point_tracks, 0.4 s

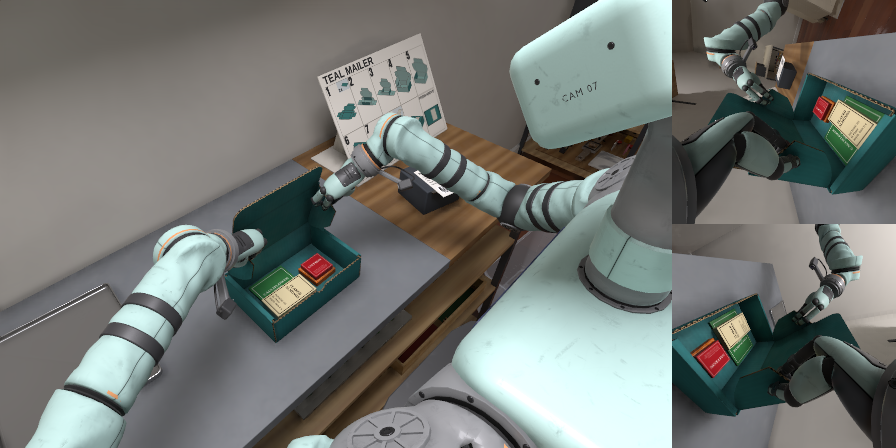R -25 -36 859, -41 44 80, -73 36 -58, 0, tips 13 27 104, 17 36 103, 3 39 103. L -160 59 760, -26 34 90, -70 58 -42, 0, tips 15 -31 104, 17 -40 104, 4 -42 103. Base. Camera 1575, 0 -73 -68
0: (348.9, 173.2, 0.763)
1: (326.4, 203.4, 0.865)
2: (318.9, 206.7, 0.853)
3: (0.013, 0.027, 0.104)
4: (0.017, 0.036, 0.103)
5: (0.003, 0.039, 0.103)
10: (250.0, 235.2, 0.651)
11: (240.1, 259.9, 0.756)
12: (249.0, 253.0, 0.764)
13: (0.015, -0.031, 0.104)
14: (0.017, -0.040, 0.104)
15: (0.004, -0.042, 0.103)
base: (0.000, 0.000, 0.000)

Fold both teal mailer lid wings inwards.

0: (358.8, 188.5, 0.762)
1: (330.2, 210.1, 0.865)
2: (323.0, 213.7, 0.853)
3: (0.016, 0.051, 0.094)
4: (0.016, 0.021, 0.094)
5: (0.004, 0.038, 0.102)
10: (261.7, 253.9, 0.652)
11: (244.9, 268.3, 0.757)
12: (253.8, 261.4, 0.765)
13: (0.017, -0.053, 0.094)
14: (0.016, -0.023, 0.095)
15: (0.004, -0.040, 0.102)
